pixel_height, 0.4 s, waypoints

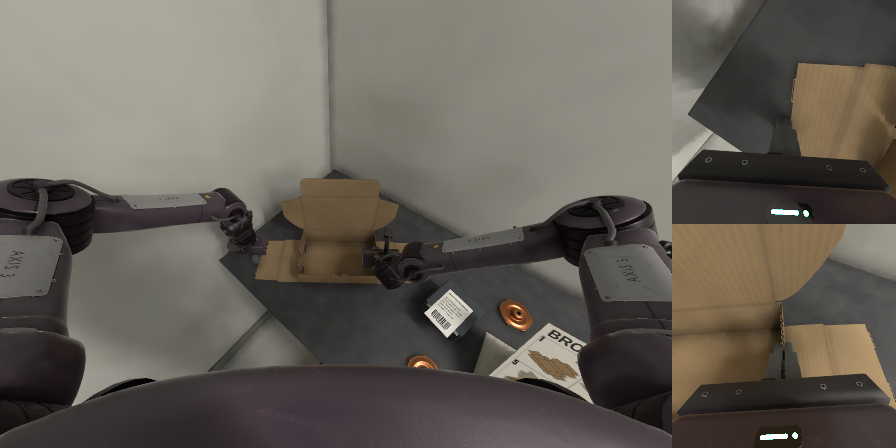R 136 663 390, 0 70 71, 100 0 0, 2. L -278 701 376, -1 100 0, 100 1 -1, 0. Base. Head 0 53. Camera 713, 0 80 60, 100 0 0

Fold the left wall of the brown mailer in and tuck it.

R374251042500498500498 L257256032499500492501 B500500500
